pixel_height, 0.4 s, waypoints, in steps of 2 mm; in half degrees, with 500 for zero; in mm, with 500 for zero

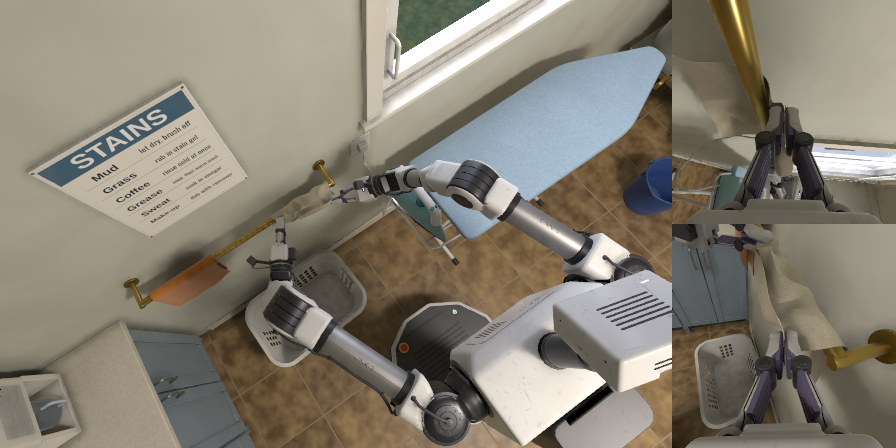R -95 1188 471, -92 37 -14, -23 -22 95, 2. L -267 1167 389, -6 7 100, -1 -100 6, 3. Camera 2252, -7 95 31, 100 8 0

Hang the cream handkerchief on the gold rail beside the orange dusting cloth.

R334199532500500500498 L281223539500500500543
